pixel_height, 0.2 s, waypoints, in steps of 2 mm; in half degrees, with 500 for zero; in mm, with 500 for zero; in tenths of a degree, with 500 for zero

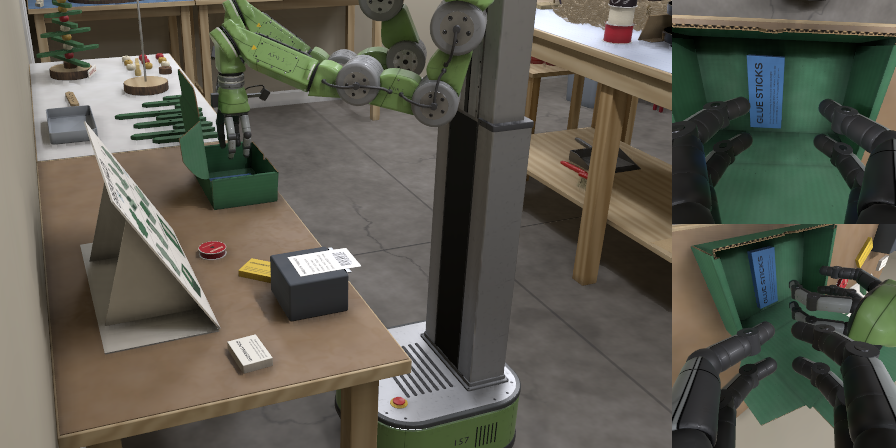R -270 544 1893, -8 71 -70, 24 -67 -70, 14, tips 19 -15 147, 18 15 147, -18 15 147, -18 -15 147. L -238 625 1757, -1 100 0, 36 1 -93, 59, tips 18 37 146, 18 -37 146, -18 -38 146, -18 37 146. Base. Camera 1574, 0 42 91, 100 -1 0

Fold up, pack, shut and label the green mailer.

R225097515500500500501t500500500i500500500m500499500r500500501 L245161476500500498507t500503500i500496500m500497500r500504500 B500500500
